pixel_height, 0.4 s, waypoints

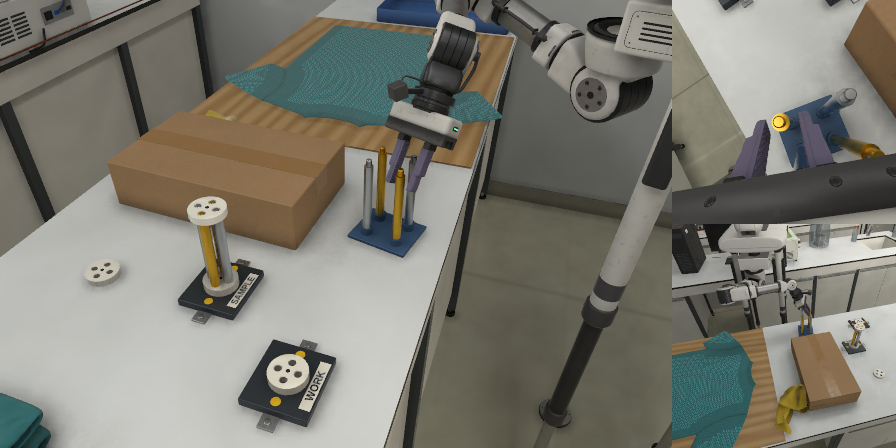R 107 495 764, -33 86 -38, -75 0 66, 32. Base. Camera 634, -1 61 79, 100 1 0

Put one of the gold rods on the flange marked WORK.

R401183134500500500500
